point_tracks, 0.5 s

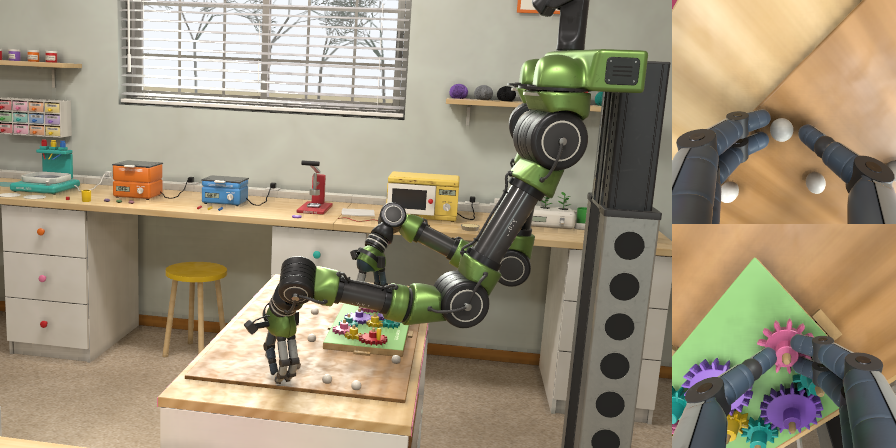R 91 210 2109, -4 98 20, 75 -10 66, 12, tips 0 -15 146, 12 14 146, -12 15 147. L -124 320 1661, -4 98 20, -51 -19 84, 26, tips 0 22 145, 12 -21 147, -12 -21 147. Base. Camera 1434, 4 -98 -20
0: (370.5, 257.0, 2.085)
1: (364.0, 300.4, 2.098)
2: (372.4, 298.4, 2.120)
3: (0.000, -0.015, 0.146)
4: (0.012, 0.014, 0.146)
5: (-0.012, 0.015, 0.147)
10: (279.4, 317.7, 1.637)
11: (273.1, 367.0, 1.680)
12: (282.5, 374.5, 1.641)
13: (0.000, 0.022, 0.145)
14: (0.012, -0.021, 0.147)
15: (-0.012, -0.021, 0.147)
base: (0.000, 0.000, 0.000)

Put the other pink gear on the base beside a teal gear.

0: (370.5, 254.0, 2.082)
1: (361.9, 297.9, 2.091)
2: (374.3, 295.0, 2.122)
3: (0.000, -0.024, 0.146)
4: (0.012, 0.023, 0.146)
5: (-0.012, 0.022, 0.147)
10: (279.5, 317.9, 1.638)
11: (275.8, 369.2, 1.670)
12: (279.9, 372.5, 1.654)
13: (0.000, 0.014, 0.145)
14: (0.012, -0.010, 0.147)
15: (-0.012, -0.011, 0.147)
